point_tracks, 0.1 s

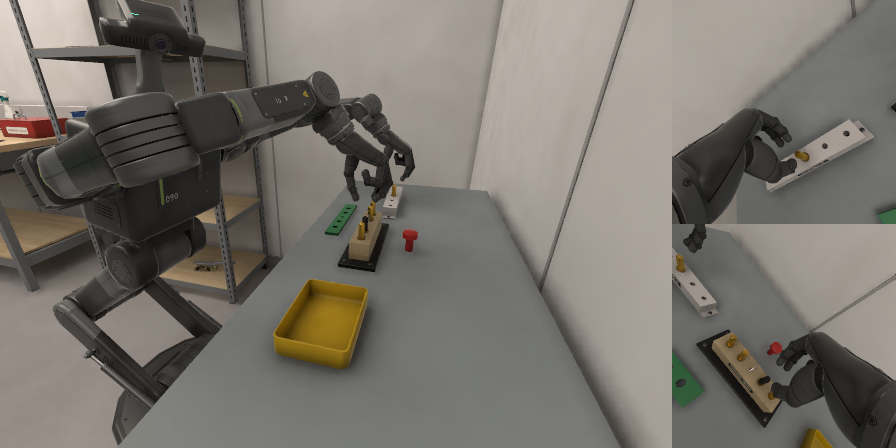R 64 -63 676, 0 92 40, 100 -3 7, 26, tips 15 26 124, 24 68 125, 7 67 125, -10 40 66, -21 40 60. L 189 -151 983, 0 91 40, -96 -11 25, 26, tips 15 -26 125, 24 -67 125, 6 -67 126, -10 -40 66, -22 -39 60. Base. Camera 351, 0 -92 -40
0: (367.1, 136.8, 0.627)
1: (354.1, 194.1, 0.674)
2: (375.3, 193.7, 0.677)
3: (0.015, 0.026, 0.124)
4: (0.024, 0.068, 0.125)
5: (0.007, 0.067, 0.125)
6: (-0.010, 0.040, 0.066)
7: (-0.021, 0.040, 0.060)
10: (398.5, 135.5, 0.934)
11: (388.0, 174.3, 0.988)
12: (402.7, 175.4, 0.977)
13: (0.015, -0.026, 0.125)
14: (0.024, -0.067, 0.125)
15: (0.006, -0.067, 0.126)
16: (-0.010, -0.040, 0.066)
17: (-0.022, -0.039, 0.060)
base: (0.000, 0.000, 0.000)

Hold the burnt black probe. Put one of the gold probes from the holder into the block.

0: (366.5, 141.7, 0.631)
1: (354.6, 198.4, 0.678)
2: (373.7, 197.9, 0.681)
3: (0.015, 0.031, 0.124)
4: (0.024, 0.066, 0.125)
5: (0.007, 0.065, 0.125)
7: (-0.021, 0.039, 0.059)
10: (397.7, 137.7, 0.935)
11: (388.3, 176.3, 0.989)
12: (400.9, 177.3, 0.979)
13: (0.015, -0.032, 0.123)
14: (0.024, -0.064, 0.125)
15: (0.006, -0.064, 0.124)
16: (-0.010, -0.040, 0.065)
17: (-0.021, -0.039, 0.059)
